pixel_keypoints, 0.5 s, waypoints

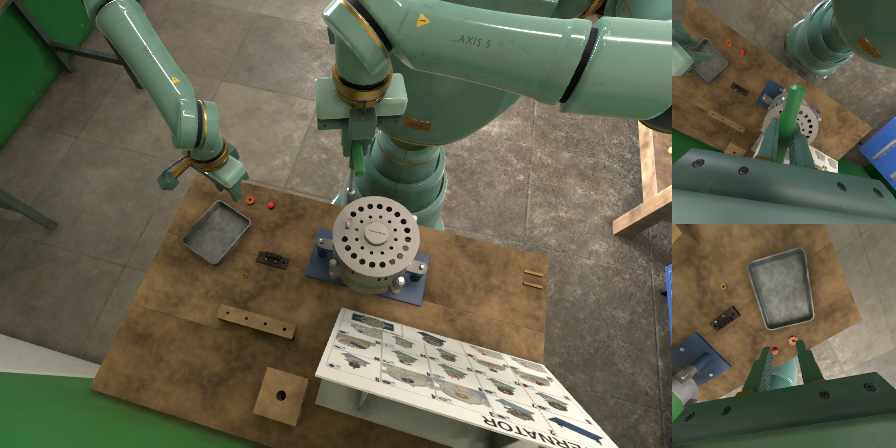R -220 -69 779, 0 40 91, -82 -53 23, 33. L 29 -117 573, -1 41 91, 100 -7 4, 14. Base. Camera 1574, 0 -41 -91

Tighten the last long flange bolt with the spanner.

R375398500402457499383439500 L523297499520377504516392493 B500500499
